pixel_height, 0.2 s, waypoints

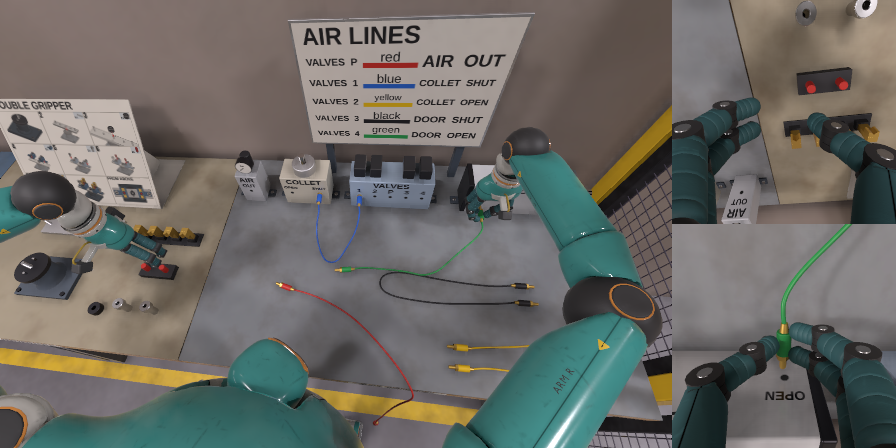R 299 671 430, -1 100 7, -100 -1 6, 7, tips 0 -13 145, 12 13 147, -12 11 147. L -457 576 303, 2 100 8, -96 0 29, 40, tips 0 29 145, 12 -28 147, -12 -28 146. Base. Camera 732, -7 85 53, 100 8 0

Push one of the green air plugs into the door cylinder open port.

R481211062501499501493t500506498i500495498m500496498 L144254156500500500499t500500500i500499500m500500500 B500500500
